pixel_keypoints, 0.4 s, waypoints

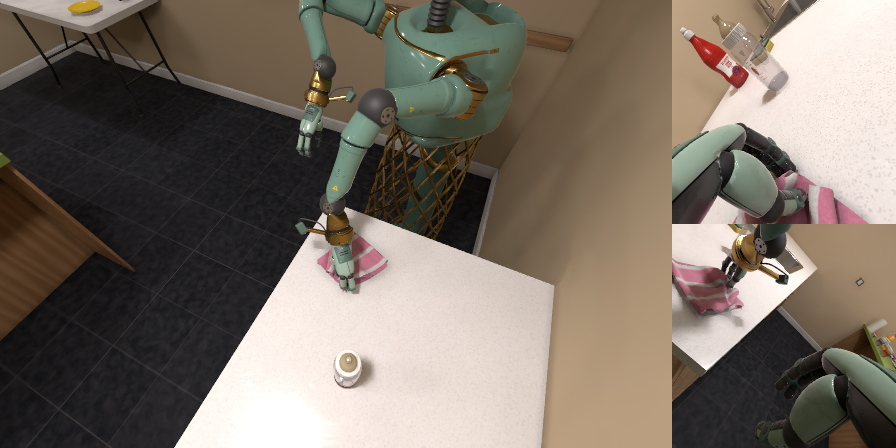R -65 -211 855, 0 57 82, -51 71 -49, 36, tips 13 15 104, 18 64 105, 3 64 105. L 13 135 760, -2 58 82, -37 -76 53, 19, tips 13 -24 103, 18 -53 104, 3 -59 105. Camera 714, 0 -57 -82

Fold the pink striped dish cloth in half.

R473329501482376503469395498t499499500i500500500m500500500 L506543498500568500508591495t499504501i500500500m500501500
